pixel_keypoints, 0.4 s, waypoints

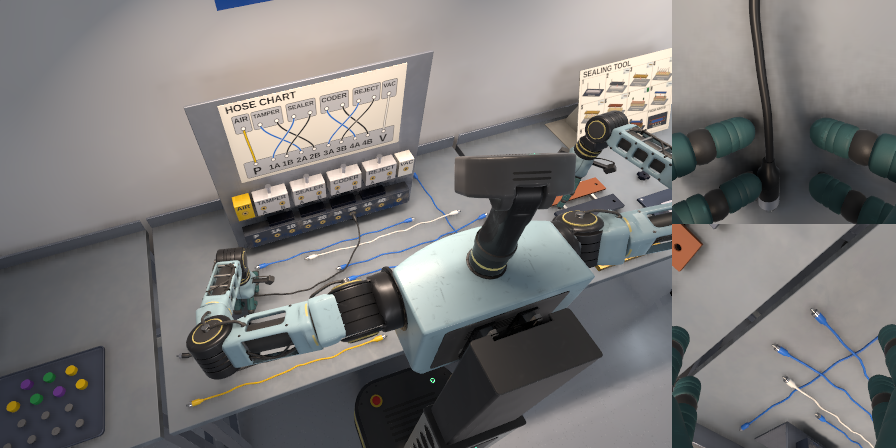R 623 -109 1170, -10 56 82, -37 75 -55, 112, tips 19 -66 131, 19 66 131, -19 66 131, -19 -66 131. L -255 226 1238, 6 60 80, 1 80 -60, 27, tips 19 21 109, 19 -23 109, -19 -21 109, -19 23 109. Base. Camera 1115, -4 -60 -80

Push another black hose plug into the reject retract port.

R743397500t500500500i500500500m500500500r500500500 L406588504415625506415607502t500500500i500501500m500501500r500499500 B500500500
